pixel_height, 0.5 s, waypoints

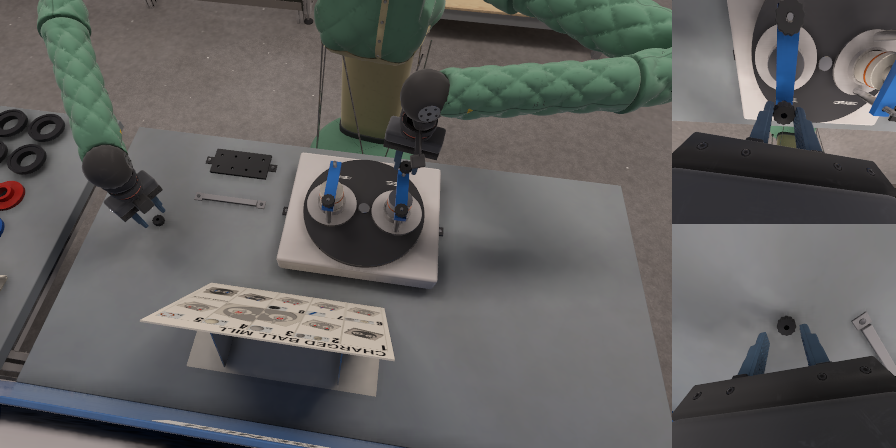R -460 856 453, 0 100 0, 62 0 79, 44. L 159 704 498, 1 100 0, -95 1 31, 29. Base. Camera 903, 0 89 45, 100 0 0

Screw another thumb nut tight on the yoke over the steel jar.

R151215046500500500500 L404170181499500501472 B500500500
